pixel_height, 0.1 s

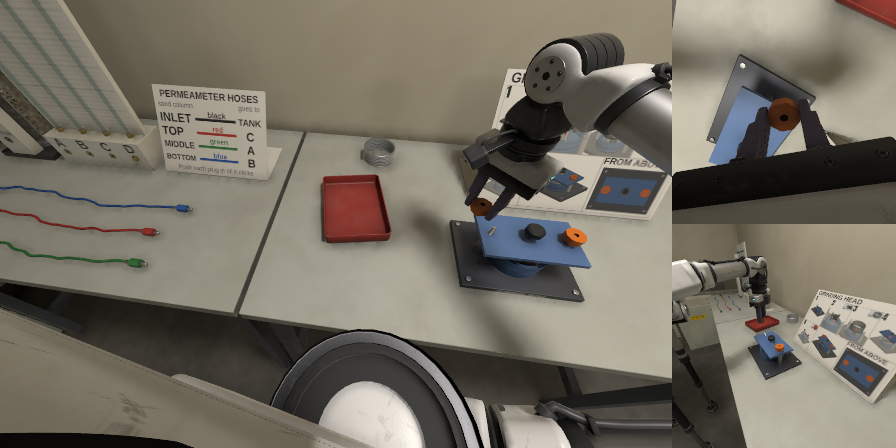R 263 344 314, 0 100 0, -57 0 82, 33. Base. Camera 490, 0 78 62, 100 0 0

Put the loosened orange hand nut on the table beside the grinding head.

R455205133500554500467 B500500500
